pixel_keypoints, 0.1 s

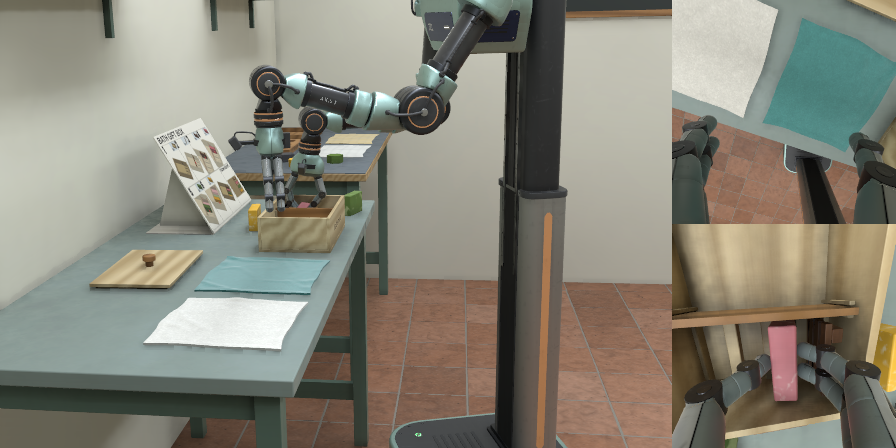R -89 -48 2260, -11 96 26, -98 -15 11, 23, tips 0 -21 146, 12 20 147, -12 20 147. L -132 -56 1733, 3 97 24, -16 -23 96, 126, tips 0 75 145, 12 -74 147, -12 -74 147. Base. Camera 563, -2 -97 -24

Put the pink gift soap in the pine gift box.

R471408500476474500458471500t500498500i500502500m500502500 L433373500433448500439469500 B500500500
